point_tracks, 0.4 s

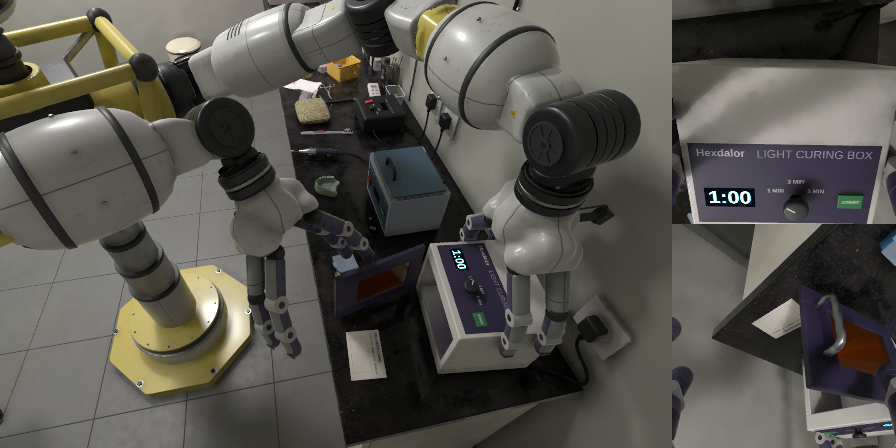R -28 127 673, 43 79 44, 57 -62 54, 202, tips 29 -117 235, 29 116 235, -29 116 235, -29 -116 235. L 305 116 664, 9 65 75, 8 75 -66, 196, tips 29 113 235, 29 -109 235, -29 -109 235, -29 111 235. Camera 729, 0 -66 -75
0: (289.2, 242.2, 0.620)
1: (282.1, 337.5, 0.613)
2: (352.3, 251.7, 0.733)
3: (0.029, -0.117, 0.235)
4: (0.029, 0.116, 0.235)
5: (-0.029, 0.116, 0.235)
6: (-0.029, -0.116, 0.235)
10: (519.1, 246.9, 0.573)
11: (524.2, 342.2, 0.593)
12: (479.6, 240.2, 0.735)
13: (0.029, 0.113, 0.235)
14: (0.029, -0.109, 0.235)
15: (-0.029, -0.109, 0.235)
16: (-0.029, 0.111, 0.235)

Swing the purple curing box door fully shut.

0: (294.3, 264.7, 0.596)
1: (292.8, 364.2, 0.590)
2: (358.9, 267.3, 0.710)
10: (519.1, 246.6, 0.573)
11: (522.1, 337.4, 0.598)
12: (481.0, 243.2, 0.729)
13: (0.029, 0.085, 0.242)
14: (0.029, -0.059, 0.241)
15: (-0.029, -0.059, 0.241)
16: (-0.029, 0.060, 0.241)
